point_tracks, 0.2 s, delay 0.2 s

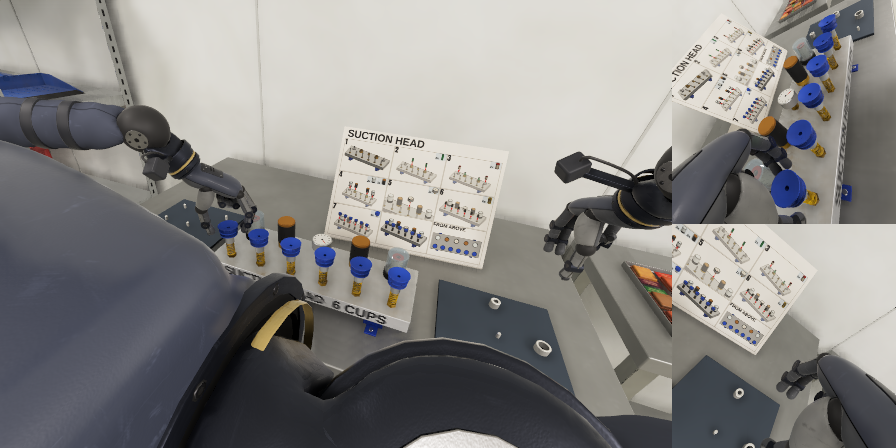R 359 54 482, -8 83 55, 32 -50 80, 52, tips 15 13 124, 24 80 126, 6 80 126, -10 40 66, -21 39 60. L -220 6 614, -9 83 55, -93 13 -35, 48, tips 14 -15 124, 24 -78 125, 7 -78 126, -10 -41 61, -22 -40 54. Base. Camera 489, 8 -83 -55
0: (603.5, 190.0, 0.416)
1: (566.6, 271.2, 0.454)
2: (554.4, 244.3, 0.511)
3: (0.015, 0.013, 0.124)
4: (0.024, 0.080, 0.126)
5: (0.006, 0.080, 0.126)
6: (-0.010, 0.040, 0.066)
7: (-0.021, 0.039, 0.060)
10: (219.4, 171.1, 0.548)
11: (208.7, 228.2, 0.602)
12: (244.0, 223.7, 0.626)
13: (0.014, -0.015, 0.124)
14: (0.024, -0.078, 0.125)
15: (0.007, -0.078, 0.126)
16: (-0.010, -0.041, 0.061)
17: (-0.022, -0.040, 0.054)
base: (0.000, 0.000, 0.000)

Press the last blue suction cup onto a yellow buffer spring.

0: (603.4, 190.0, 0.416)
1: (566.6, 271.1, 0.454)
2: (554.3, 244.3, 0.511)
4: (0.024, 0.079, 0.126)
5: (0.006, 0.079, 0.126)
7: (-0.022, 0.039, 0.059)
10: (217.9, 165.4, 0.541)
11: (207.0, 223.7, 0.595)
12: (243.1, 219.2, 0.619)
13: (0.015, -0.015, 0.124)
14: (0.024, -0.079, 0.125)
15: (0.007, -0.079, 0.126)
16: (-0.010, -0.041, 0.064)
17: (-0.022, -0.040, 0.058)
